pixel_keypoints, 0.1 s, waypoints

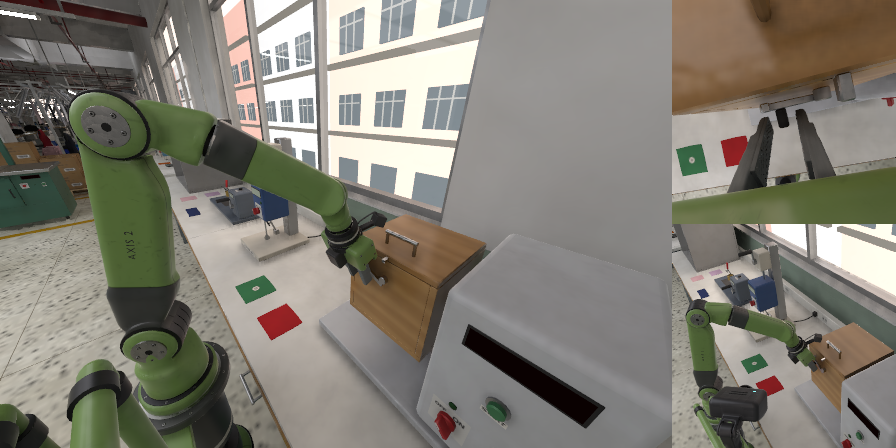R 59 123 527, 30 72 63, 64 33 -69, 30. Camera 618, 0 -90 -43

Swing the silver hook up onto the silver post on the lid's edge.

R510528501517571501532587501
